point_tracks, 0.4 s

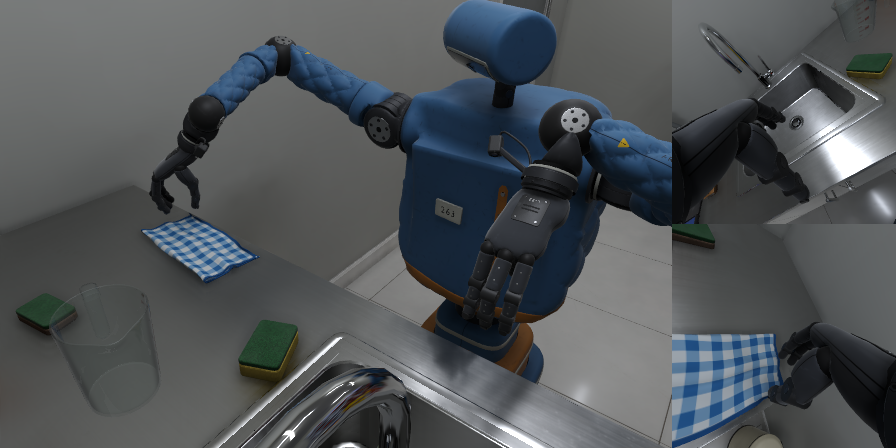R -347 -44 1081, 10 83 54, -99 10 3, 45, tips 17 16 123, 26 78 125, 6 78 124, -15 78 121. L 212 86 633, 1 86 51, 63 -40 67, 96, tips 17 13 122, 29 -106 123, 6 -107 125, -18 -107 121. Camera 563, -1 -86 -51
0: (163.7, 154.3, 1.016)
1: (193.9, 201.8, 1.080)
2: (165.2, 204.7, 1.082)
3: (0.017, 0.016, 0.123)
4: (0.026, 0.078, 0.125)
5: (0.006, 0.078, 0.124)
6: (-0.015, 0.078, 0.121)
10: (512.9, 208.4, 0.572)
11: (513.8, 268.4, 0.672)
12: (477.6, 312.0, 0.594)
13: (0.017, 0.013, 0.122)
14: (0.029, -0.106, 0.123)
15: (0.006, -0.107, 0.125)
16: (-0.018, -0.107, 0.121)

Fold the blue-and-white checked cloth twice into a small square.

0: (158.1, 155.3, 1.009)
1: (185.6, 206.2, 1.064)
2: (159.5, 204.4, 1.080)
3: (0.016, 0.016, 0.123)
4: (0.027, 0.077, 0.125)
5: (0.006, 0.078, 0.125)
10: (513.0, 208.5, 0.572)
11: (513.7, 268.5, 0.672)
12: (477.5, 312.1, 0.594)
